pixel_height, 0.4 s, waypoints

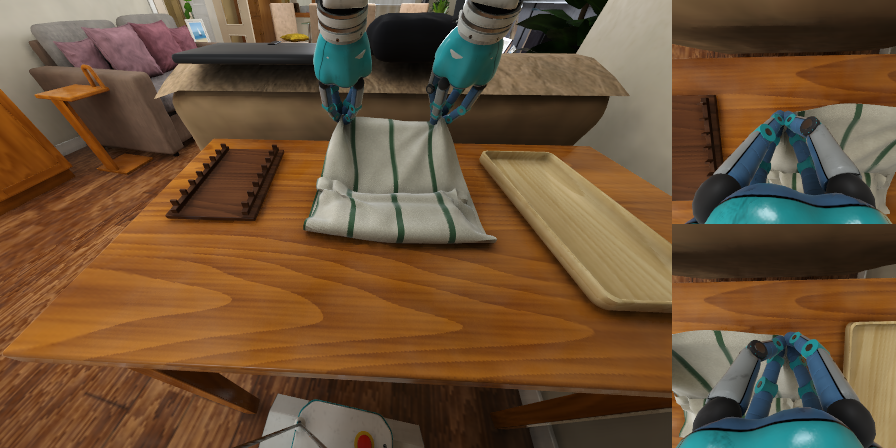R 182 142 415, 3 91 41, 66 29 -69, 2, tips 0 -5 124, 10 0 127, 0 10 126, -6 0 128. L 11 143 424, 3 91 41, 75 -29 60, 0, tips 0 5 125, 5 0 127, 0 -7 126, -10 0 127. Base. Head 10 45. Camera 241, 0 71 71, 100 0 0

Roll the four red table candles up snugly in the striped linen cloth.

R444102121506500500498t500507497i487500493m500486493r513500494 L341100121506500500500t500486492i480500489m500519488r523500487
